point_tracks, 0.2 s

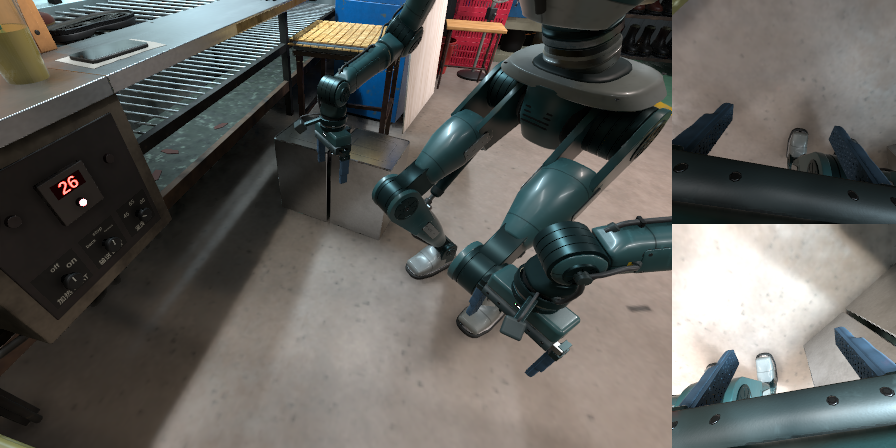R -11 -157 872, -3 73 68, -51 -60 62, 110. L 275 187 521, -3 73 68, -51 -60 62, 110. Camera 935, 3 -73 -68
0: (331.8, 126.1, 0.790)
1: (343.1, 178.7, 0.832)
2: (319.8, 155.7, 0.912)
10: (533.8, 294.0, 0.439)
11: (470.4, 305.6, 0.561)
12: (535.9, 370.3, 0.481)

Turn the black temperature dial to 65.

0: (331.7, 126.2, 0.790)
1: (343.1, 178.7, 0.832)
2: (319.8, 155.8, 0.912)
10: (527.9, 301.5, 0.452)
11: (467.1, 311.2, 0.574)
12: (530.4, 375.1, 0.493)
